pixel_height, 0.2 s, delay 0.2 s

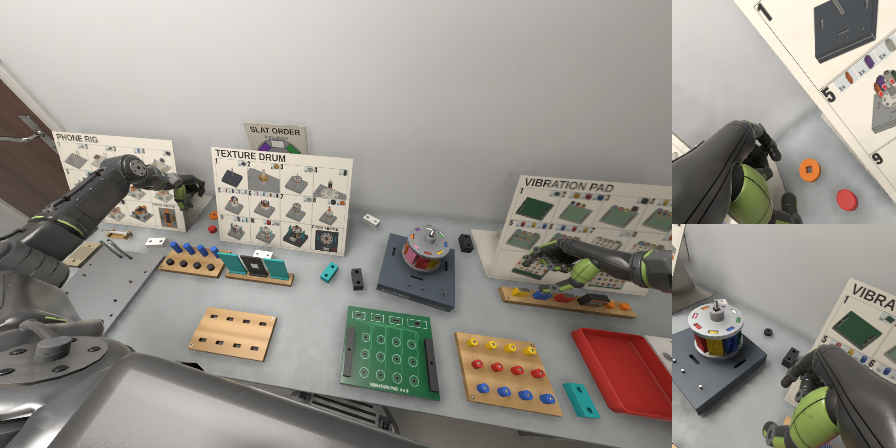R 435 436 239, -37 93 -1, -3 0 100, 28, tips 15 17 124, 15 77 125, 6 43 74, -10 40 66, -21 39 59. L -459 508 542, 1 100 -1, -20 -1 -98, 23, tips 16 -20 107, 16 -74 108, 6 -43 73, -10 -40 65, -21 -39 59. Base. Camera 610, 0 75 66, 100 0 0

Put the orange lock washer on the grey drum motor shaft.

R536274174500500500500t500500500i500500499m500500500r500500500l500500500 L205204067501497501507t500505500i499495500m500500501r500500501l500500501
